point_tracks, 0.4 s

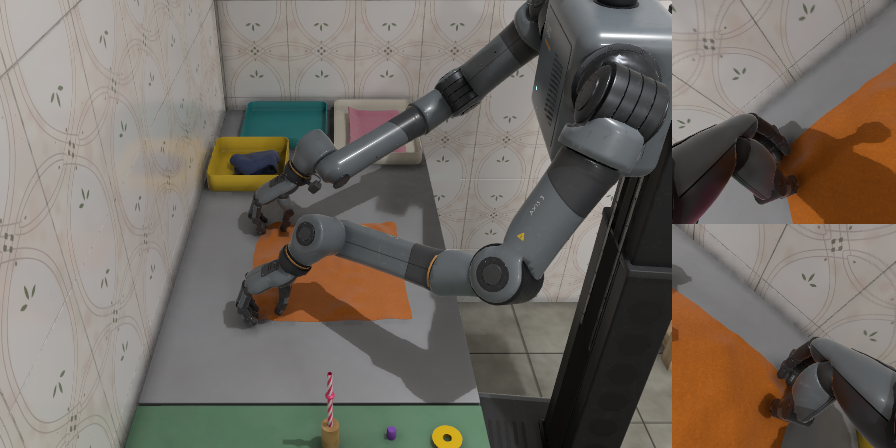R -147 6 1543, 0 82 58, -100 1 -2, 29, tips 16 24 123, 26 70 125, 6 70 124, -14 68 121. L -138 169 1314, -1 82 58, 100 -1 3, 29, tips 17 -24 123, 26 -70 124, 6 -69 124, -15 -69 121. Base. Camera 1734, 0 -82 -58
0: (269.3, 182.0, 1.474)
1: (282.6, 225.6, 1.544)
2: (261.6, 225.9, 1.543)
3: (0.016, 0.024, 0.123)
4: (0.026, 0.070, 0.125)
5: (0.006, 0.070, 0.124)
6: (-0.014, 0.068, 0.121)
10: (262.0, 260.8, 1.245)
11: (277.9, 308.1, 1.314)
12: (252.9, 308.4, 1.313)
13: (0.017, -0.024, 0.123)
14: (0.026, -0.070, 0.124)
15: (0.006, -0.069, 0.124)
16: (-0.015, -0.069, 0.121)
base: (0.000, 0.000, 0.000)

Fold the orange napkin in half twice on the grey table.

0: (269.5, 183.3, 1.477)
1: (279.7, 226.8, 1.547)
2: (265.1, 227.0, 1.546)
3: (0.017, 0.025, 0.123)
4: (0.025, 0.068, 0.124)
5: (0.006, 0.068, 0.124)
10: (261.9, 262.8, 1.247)
11: (270.5, 310.0, 1.316)
12: (260.5, 310.2, 1.315)
13: (0.019, -0.047, 0.117)
14: (0.025, -0.056, 0.121)
15: (0.006, -0.062, 0.122)
16: (-0.015, -0.064, 0.121)
